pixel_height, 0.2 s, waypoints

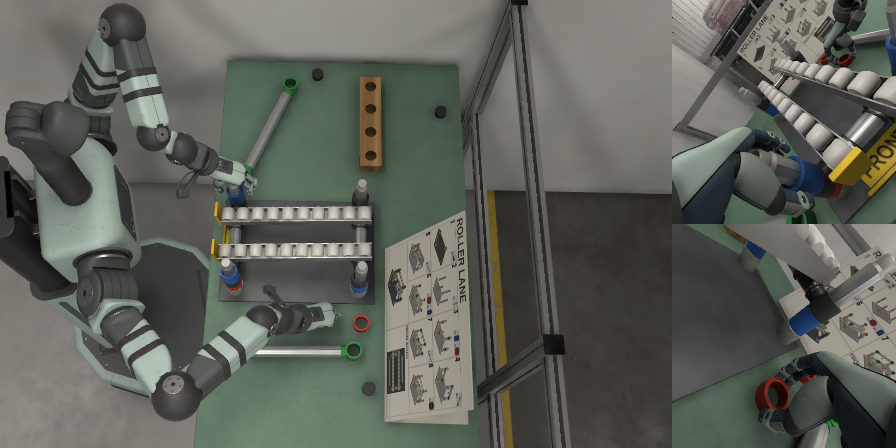R -11 1634 411, 0 100 0, 95 0 33, 34, tips 13 15 105, 20 62 105, 5 61 105, -9 34 52. L -213 1512 692, 0 100 -1, -100 0 2, 54, tips 12 -6 105, 20 -72 105, 5 -72 106, -8 -34 55. Base. Camera 1656, 2 93 37, 100 -2 0

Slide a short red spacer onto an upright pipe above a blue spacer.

R319315052500500501485t501510499i499494499m500495499r500500498 L233185163501501500501t500499500i500500500m500500500r500500500 B500500500
